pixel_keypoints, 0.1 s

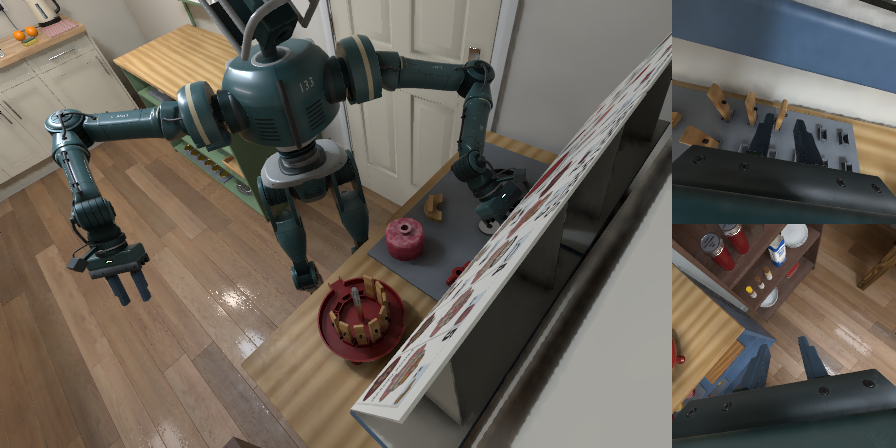R -464 170 800, 21 92 34, -98 21 4, 40. L 458 19 847, 65 75 5, -69 62 -37, 29. Base. Camera 1701, -16 -63 -76

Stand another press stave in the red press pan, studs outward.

R278539500 L661467501687532501696512501 B500500500
